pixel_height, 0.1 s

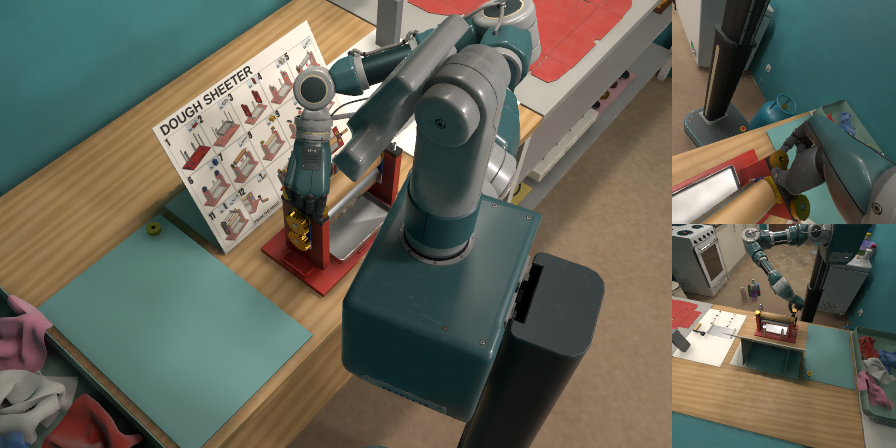R -27 1024 809, 0 100 0, -10 0 -100, 13, tips 15 27 124, 15 64 125, 6 45 63, -10 42 56, -22 42 51. Base. Camera 1220, 0 80 60, 100 0 0

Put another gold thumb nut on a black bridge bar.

R318208196500500500487t501502499i500499500m500500502r500500501l500500501 B500500500
